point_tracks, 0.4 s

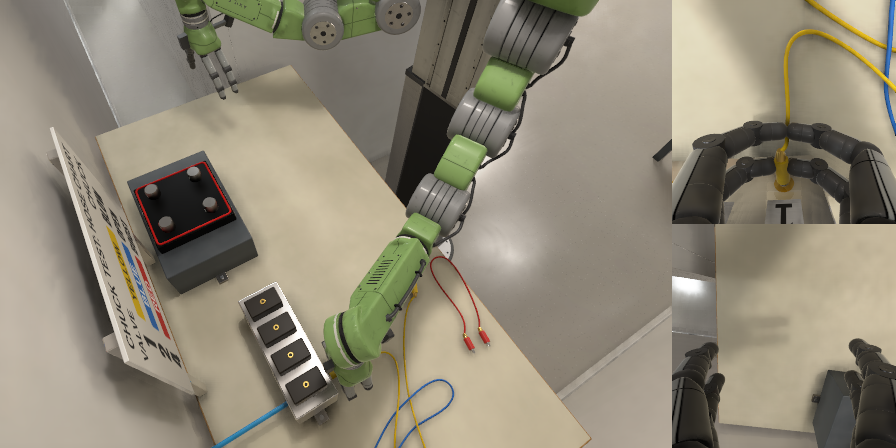R -320 -385 1043, -1 51 86, 65 66 -38, 126, tips 18 -74 147, 18 74 147, -18 74 147, -18 -74 147. L 21 298 822, -2 51 86, 44 78 -45, 0, tips 18 9 131, 18 -5 131, -18 -14 130, -18 10 129. Base. Camera 895, 1 -51 -86
0: (199.0, 32.7, 0.939)
1: (197.2, 60.7, 1.070)
2: (227.2, 90.0, 1.015)
3: (0.018, -0.074, 0.147)
4: (0.018, 0.074, 0.147)
5: (-0.018, 0.074, 0.147)
6: (-0.018, -0.074, 0.147)
10: (348.1, 355.1, 0.718)
11: (347.7, 372.8, 0.817)
12: (343.3, 363.6, 0.826)
13: (0.018, 0.009, 0.131)
14: (0.018, -0.005, 0.131)
15: (-0.018, -0.014, 0.130)
16: (-0.018, 0.010, 0.129)
base: (0.000, 0.000, 0.000)

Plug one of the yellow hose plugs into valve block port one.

0: (198.9, 32.8, 0.939)
1: (197.1, 60.8, 1.070)
2: (227.1, 90.1, 1.015)
10: (346.4, 356.7, 0.717)
11: (346.3, 374.3, 0.816)
12: (341.9, 365.1, 0.825)
13: (0.018, -0.002, 0.124)
14: (0.018, 0.012, 0.119)
15: (-0.018, 0.002, 0.121)
16: (-0.018, -0.003, 0.121)
